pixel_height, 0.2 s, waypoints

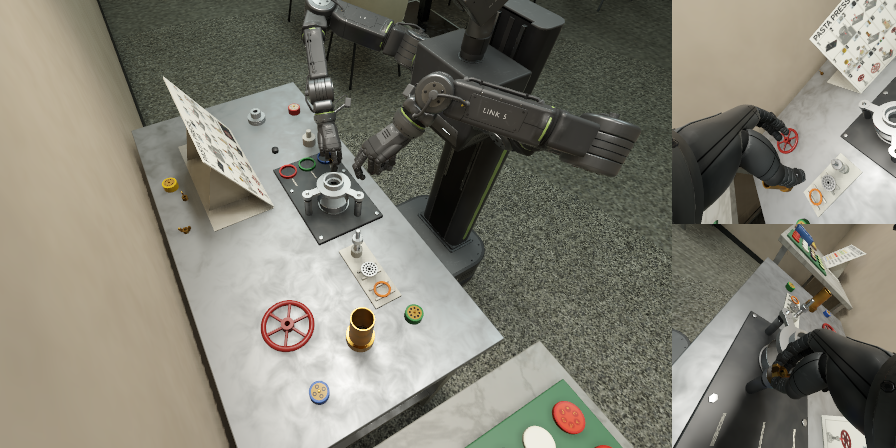R -6 804 848, 1 100 0, 24 0 -97, 9, tips 13 29 104, 22 49 106, 6 53 105, -8 35 47, -18 35 43. L 84 579 580, 0 100 0, 95 0 31, 50, tips 13 -8 105, 20 -71 105, 5 -71 105, -8 -34 56, -18 -33 51. Base. Camera 916, 0 80 60, 100 0 0

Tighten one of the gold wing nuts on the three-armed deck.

R333159112499526501491t502515494i497491497m499490496r500499501l500500500 L374169336500500500499t500500500i501500500m500500500r500500500l500500500 B500500500
